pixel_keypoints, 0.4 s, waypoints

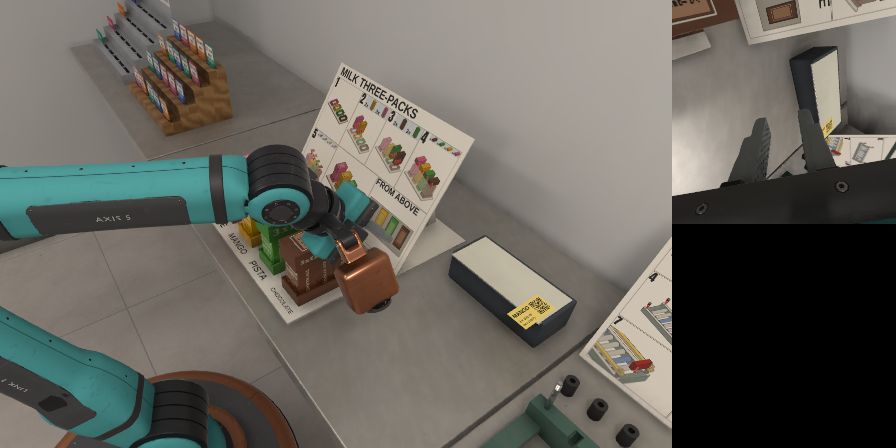R 65 34 768, 63 37 68, 60 -79 -13, 28. Base. Camera 694, 0 -77 -64

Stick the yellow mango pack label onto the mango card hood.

R577600520629630492644594476 B500500500
